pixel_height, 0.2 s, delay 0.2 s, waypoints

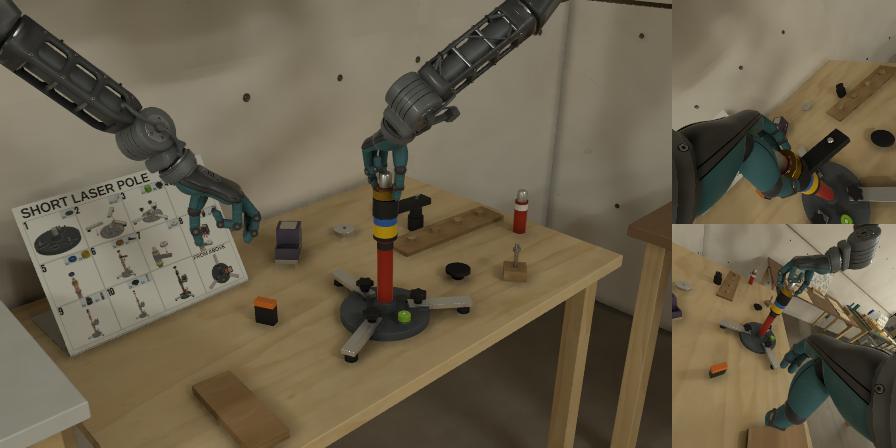R -206 541 1116, 0 100 0, 98 0 19, 66, tips 15 6 124, 24 87 125, 7 87 125, -10 41 66. L 85 522 1272, 0 100 0, 47 0 -88, 42, tips 15 -16 124, 24 -71 125, 6 -75 126, -11 -43 56. Base. Camera 805, -1 42 91, 100 2 0

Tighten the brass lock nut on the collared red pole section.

R222235264501500500501t500500500i500501500m500501500r500500500 L386187283500501500521t500511500i500486500m500489500r500501503 B500500500
